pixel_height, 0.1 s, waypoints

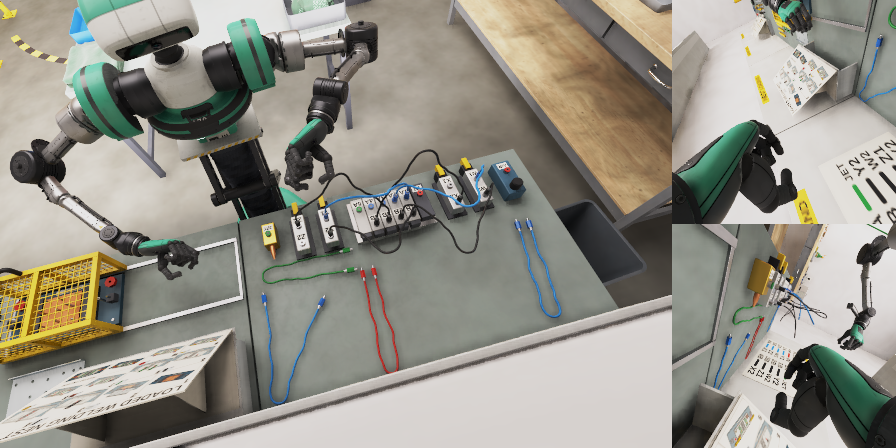R -491 811 280, 56 27 -78, 82 -4 58, 11, tips 18 28 106, 18 65 108, 7 43 74, -10 40 66, -21 39 59. L -95 557 371, 32 26 -91, 94 0 33, 11, tips 17 -28 106, 17 -66 108, 6 -43 74, -10 -40 65, -21 -40 59. Base. Camera 992, -8 89 45, 100 9 0

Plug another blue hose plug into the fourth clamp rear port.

R188275182512517488501t501500500i500500500m500499499r500501500l500500499 L314186435500499500501t501500500i500499500m500500500r500499500l500500500 B500500500
